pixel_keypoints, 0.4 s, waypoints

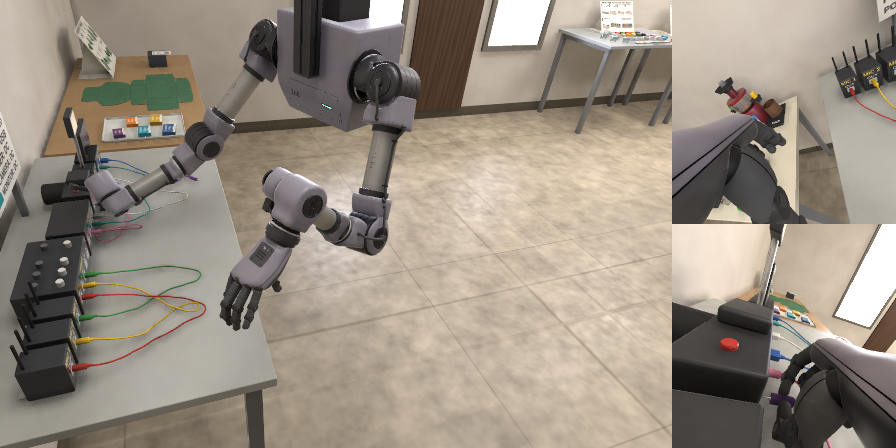R -757 -64 1517, -38 64 66, -2 -72 69, 0, tips 15 36 108, 22 55 109, 5 45 62, -12 43 55, -28 40 50. L -158 147 883, -6 82 57, 71 -37 61, 96, tips 15 12 123, 26 -106 124, 5 -106 125, -16 -106 122, -40 -102 103. Base. Camera 897, 6 -82 -57

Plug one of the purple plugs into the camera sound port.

R271431499t502507497i499491493m500500500r500500501l500500500 Lt500500500i500500500m500500500l500500500
